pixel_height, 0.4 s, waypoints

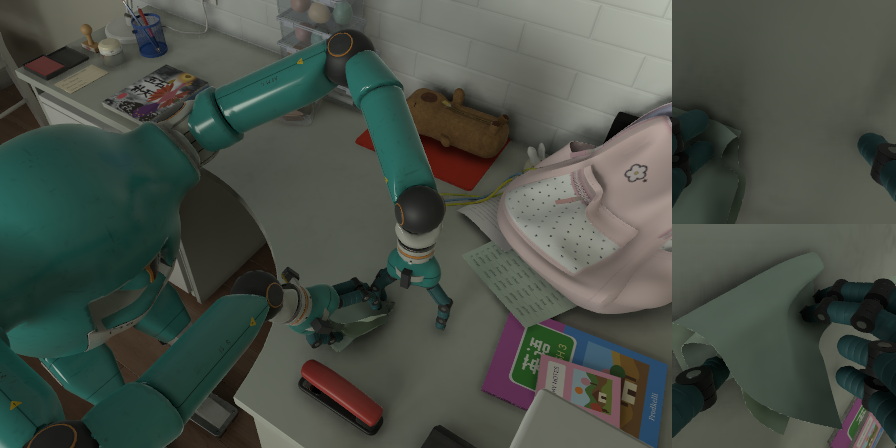R 24 783 518, 58 74 34, 63 -67 39, 70, tips 0 -45 145, 12 43 147, -12 43 147. L 126 809 552, 2 100 -8, 88 -5 -47, 98, tips 0 59 146, 12 -57 146, -12 -56 147. Camera 829, 0 73 69, 100 1 0

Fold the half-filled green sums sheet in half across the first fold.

R347321048500500500499t500501500i500500500m500500500 L409311012498500497485t500499500i500510502m500500499
